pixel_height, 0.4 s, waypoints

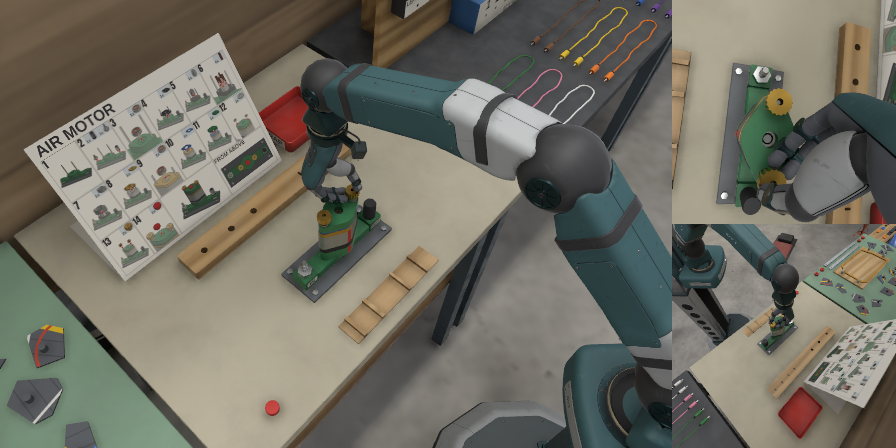R 22 794 634, 59 80 12, -78 60 -16, 16, tips 16 32 124, 21 63 125, 4 62 125. Base. Camera 964, 0 82 58, 100 0 0

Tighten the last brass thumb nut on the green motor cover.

R347186170500591500496t499506500i500501500m500502500 B500500500
